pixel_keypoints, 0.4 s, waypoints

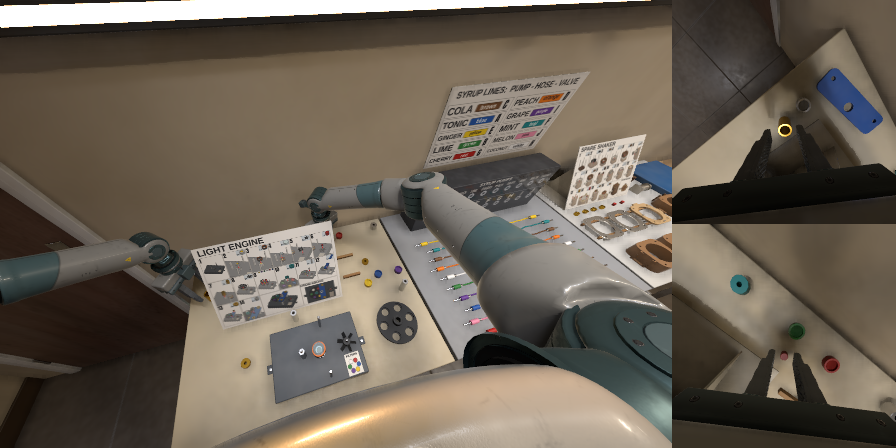R -54 86 947, 0 64 76, 69 -55 46, 33. L -458 232 775, 12 66 74, 24 -74 62, 46. Base. Camera 810, 0 -64 -76

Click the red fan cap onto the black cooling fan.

R486506512483538511492526511 L346573500 B500500500
